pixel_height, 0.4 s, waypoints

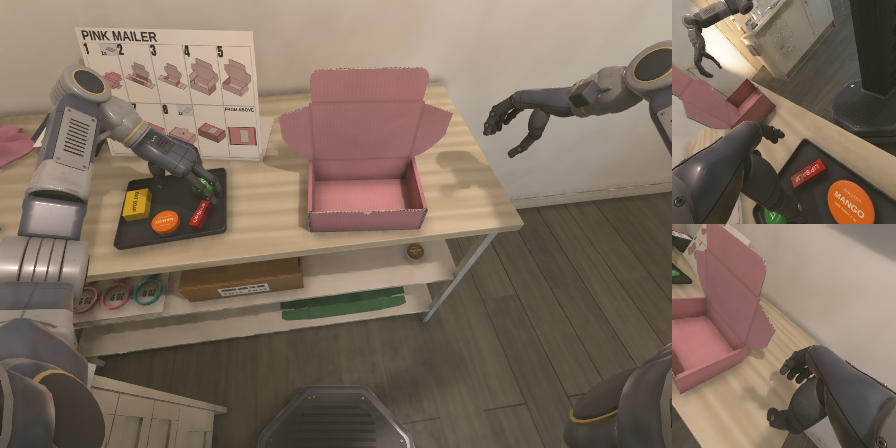R 336 415 492, -21 98 -1, -45 -9 89, 51, tips 15 14 124, 21 80 125, 4 80 125, -13 81 122, -28 83 109. L -314 503 428, 0 100 0, -98 0 19, 96, tips 15 12 123, 24 -106 124, 6 -106 125, -10 -40 66, -21 -39 60. Base. Head 0 55. Camera 595, 0 82 57, 100 0 0

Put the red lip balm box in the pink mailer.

R501139179500500500501t500500500i499500500m500499500r500500500l499501500 L190196080500500500475t500480501i500516501m500516500r500500500l499501500 B500500500
